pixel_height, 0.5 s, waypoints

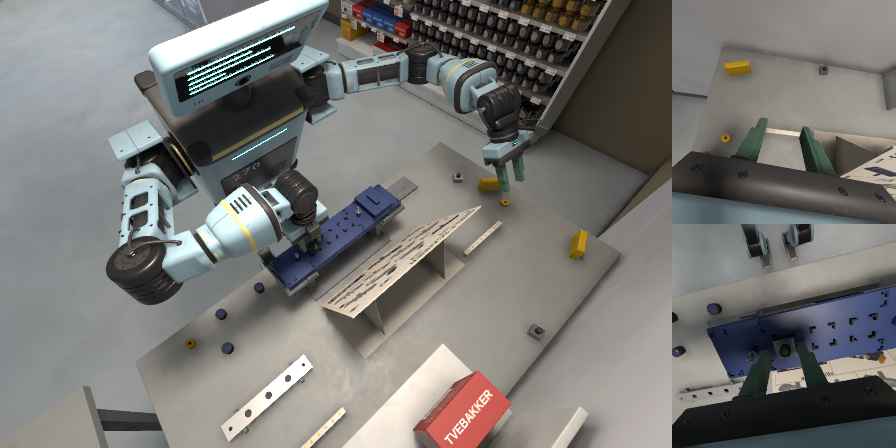R -117 694 415, 0 100 1, 76 0 65, 38. L 421 635 541, 33 82 -47, -82 1 -57, 46. Base. Camera 887, -6 83 56, 100 7 0

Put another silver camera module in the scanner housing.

R267278231500433499500 L511181251 B500500500
